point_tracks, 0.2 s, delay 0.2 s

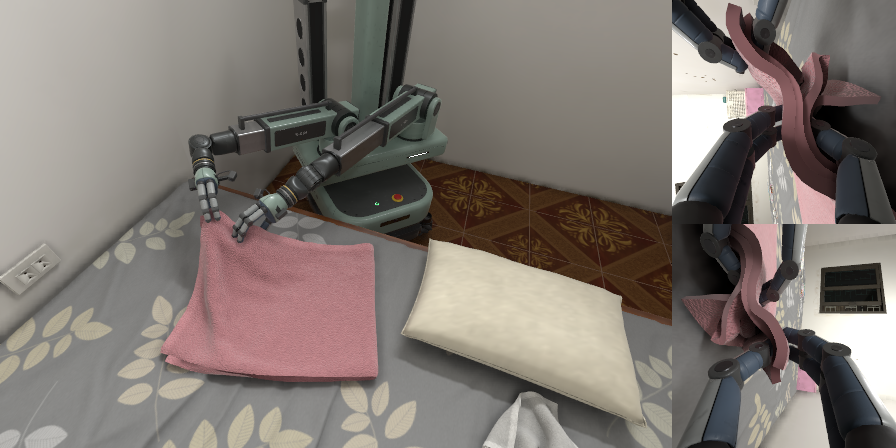R -319 -18 867, 31 84 -45, 9 -50 -86, 3, tips 0 -14 148, 12 5 147, -12 7 148. L -252 30 873, -71 64 -27, 17 54 82, 5, tips 0 24 145, 12 0 146, -12 3 145. Camera 775, 1 -69 -73
0: (205.6, 180.0, 0.921)
1: (213.0, 218.2, 0.877)
2: (211.0, 213.7, 0.857)
3: (0.000, -0.014, 0.148)
4: (0.012, 0.005, 0.147)
5: (-0.012, 0.007, 0.148)
10: (273.8, 205.6, 0.906)
11: (240.5, 236.9, 0.883)
12: (236.6, 232.0, 0.862)
13: (0.000, 0.024, 0.145)
14: (0.012, 0.000, 0.146)
15: (-0.012, 0.003, 0.145)

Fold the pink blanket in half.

0: (206.9, 186.1, 0.936)
1: (214.6, 223.7, 0.891)
2: (212.9, 219.9, 0.874)
3: (0.000, 0.003, 0.141)
4: (0.012, -0.004, 0.143)
5: (-0.012, -0.004, 0.143)
10: (274.7, 210.2, 0.916)
11: (242.1, 241.4, 0.894)
12: (238.9, 237.8, 0.878)
13: (0.000, -0.004, 0.132)
14: (0.012, 0.021, 0.134)
15: (-0.012, 0.021, 0.134)
